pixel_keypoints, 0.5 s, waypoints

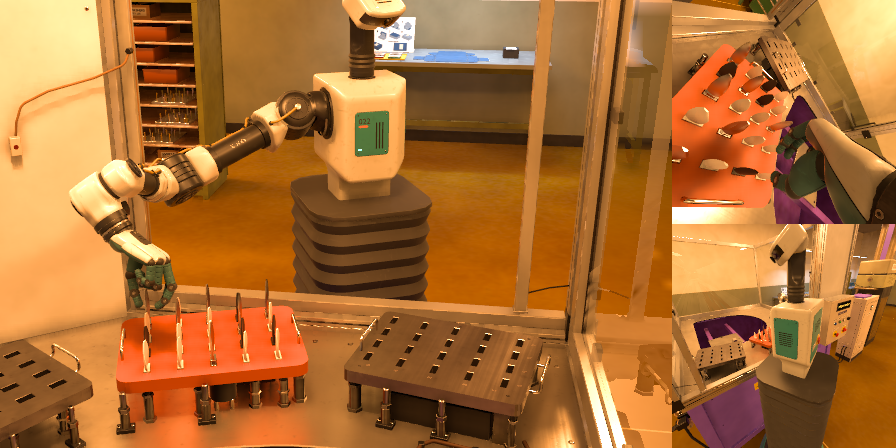R -354 146 1531, -2 100 6, 99 3 -11, 26, tips 15 27 125, 24 67 126, 6 67 125, -10 40 66, -22 39 59. Base. Camera 879, 0 -94 -35

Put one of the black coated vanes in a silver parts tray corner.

R309520501298614501320615501t500500499i500500500m500500500r500500500l501500499 B500500501
